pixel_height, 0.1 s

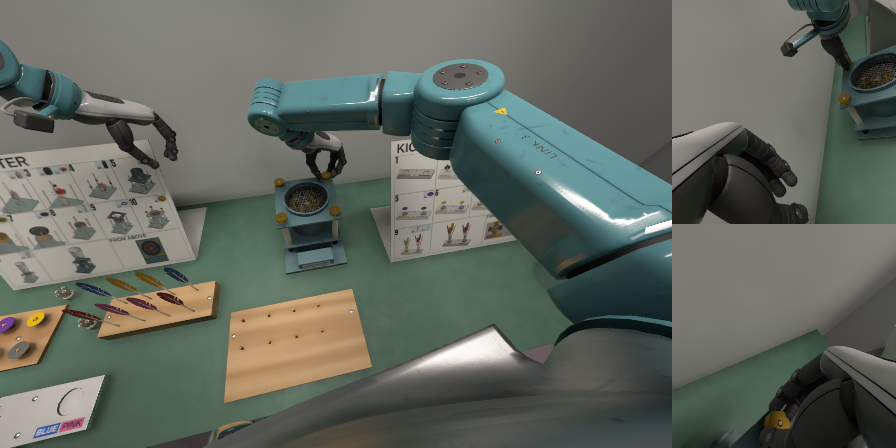R -27 380 453, 0 100 1, 87 -1 49, 16, tips 16 30 124, 22 60 125, 4 62 125. L -358 284 385, 0 100 0, -57 0 -82, 19, tips 15 -30 125, 21 -64 126, 4 -64 125. Base. Head -19 53. Camera 537, 0 80 60, 100 0 0

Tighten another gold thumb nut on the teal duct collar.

R325173156499500500504t500498500i500502500m500502500 L160157253500500500501t500500500i500500500m500500500 B500500500 E501500
